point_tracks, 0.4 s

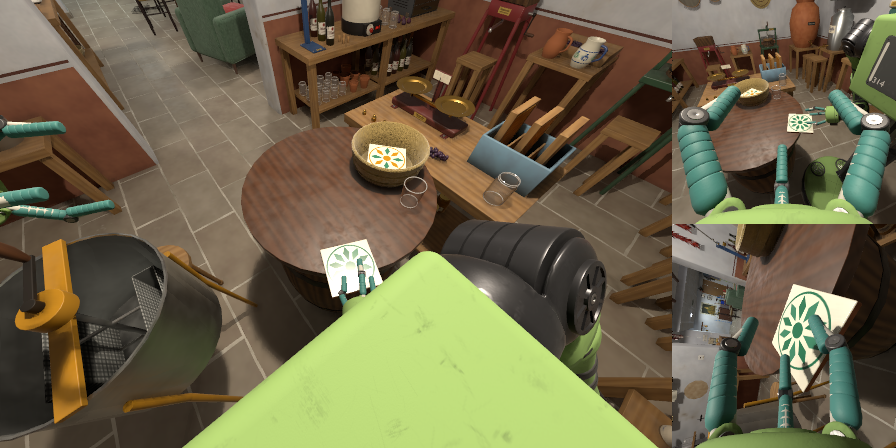R 55 123 558, 0 -58 81, 85 42 31, 65. L -305 -57 270, 93 -25 28, 36 46 -81, 102. Camera 597, 0 -55 -83
0: (362.5, 319.0, 0.461)
1: (342.7, 267.3, 0.545)
2: (371.5, 279.6, 0.571)
10: (-67.5, 196.6, 0.237)
11: (41.8, 193.6, 0.221)
12: (100.5, 162.0, 0.319)

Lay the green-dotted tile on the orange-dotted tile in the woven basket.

0: (379.2, 347.2, 0.469)
1: (345.8, 294.0, 0.531)
2: (374.4, 294.9, 0.572)
10: (-67.1, 196.8, 0.237)
11: (42.3, 193.7, 0.221)
12: (100.7, 162.2, 0.320)
